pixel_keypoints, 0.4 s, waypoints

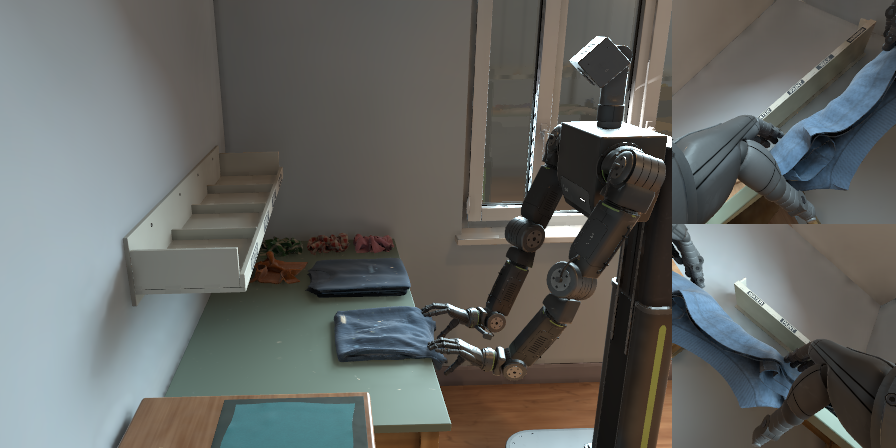R 306 320 1873, -86 50 5, -49 -81 -32, 81, tips 13 -11 103, 18 88 105, 3 89 105, -11 90 102, -23 85 87. L 290 379 1669, -87 44 22, 49 84 23, 81, tips 12 11 103, 18 -89 104, 4 -89 105, -10 -90 102, -23 -85 87. Base. Camera 867, -2 -95 -31

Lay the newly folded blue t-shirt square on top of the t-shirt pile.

R618611495592658495578621495t500500500i500501500m500500500r500500500l499503498 L632663497t500500500i500500500m500500500l499497498 B500500500
